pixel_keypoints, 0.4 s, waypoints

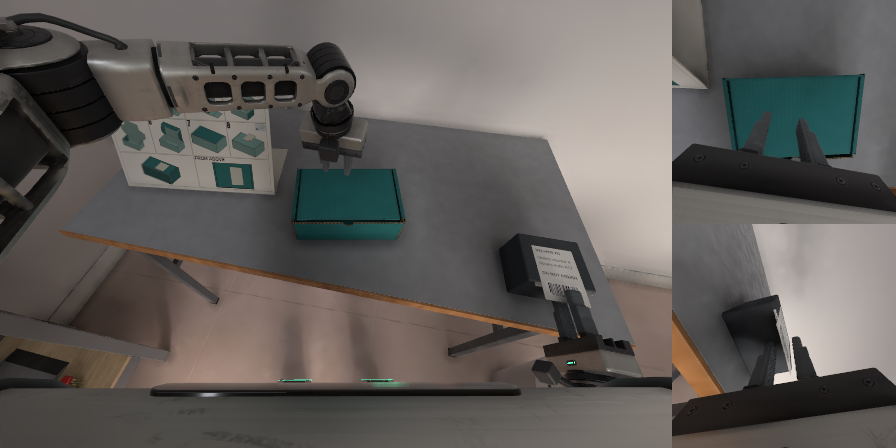R 420 139 446, 20 -81 55, 0 -56 -83, 24. L 2 -123 529, 5 38 92, 97 21 -14, 36. Base. Head 0 56. Camera 522, 0 -56 -83

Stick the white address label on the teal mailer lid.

R753726499722616488736608510 L496351500512417500487410500 B500500500
